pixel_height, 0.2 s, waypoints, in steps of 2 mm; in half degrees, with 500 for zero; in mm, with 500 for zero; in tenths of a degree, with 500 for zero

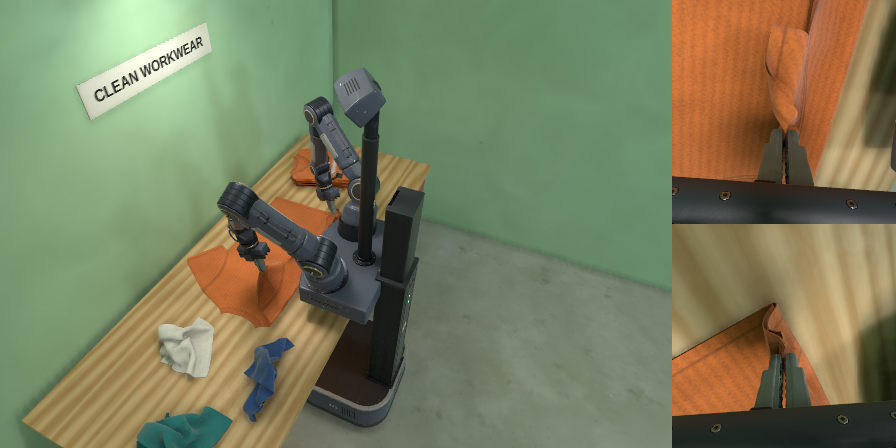R -20 1323 1519, 26 93 -26, 66 -37 -66, 3. L -293 1264 1122, 24 97 -8, 91 -26 -32, 3. Base. Camera 2184, 0 68 73, 100 1 0

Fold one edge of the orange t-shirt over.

R332211429497501498497 L260267457499499495497 B500500500
